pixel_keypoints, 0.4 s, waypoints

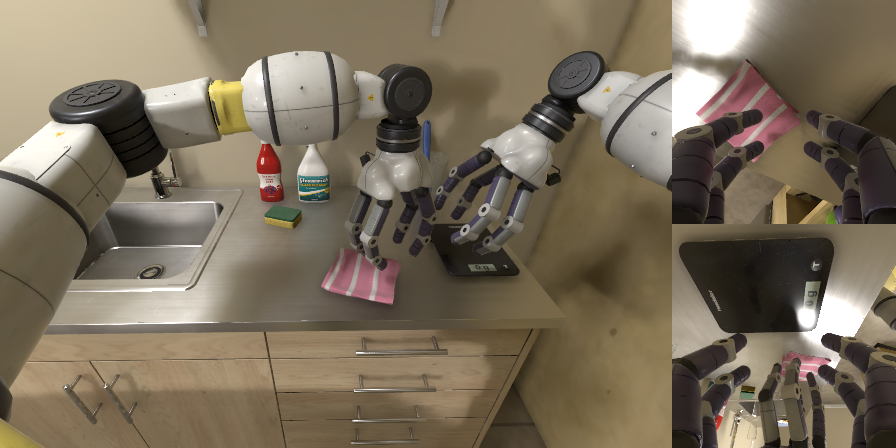R 285 -3 725, -47 74 47, 0 54 -84, 120, tips 30 -72 235, 29 73 235, -29 72 235, -29 -72 235. L 126 54 725, 3 86 51, 86 -28 42, 69, tips 29 47 235, 29 -47 235, -29 -47 235, -29 47 235. Camera 1407, 0 -84 -54

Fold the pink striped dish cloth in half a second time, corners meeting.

R658434500612473504633524496t500500500i500500500m500500500r500500500 L563470474573531482549557449t500500500i500500500m500500500r500500500
